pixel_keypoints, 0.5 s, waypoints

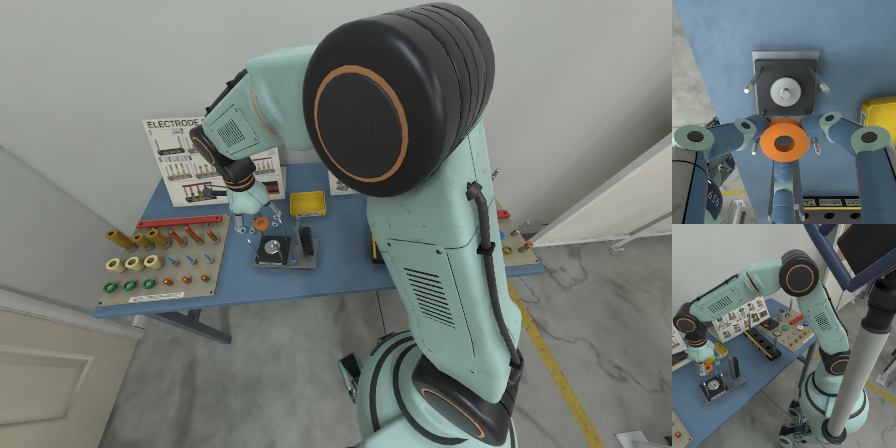R -202 -1 602, 0 59 81, 54 -69 49, 34, tips 0 -24 146, 21 13 146, -23 13 146. Base. Head -24 54. Camera 1520, 0 -58 -81

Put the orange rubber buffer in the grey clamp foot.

R420476593425522586435508572t500511496i486492494m513492494
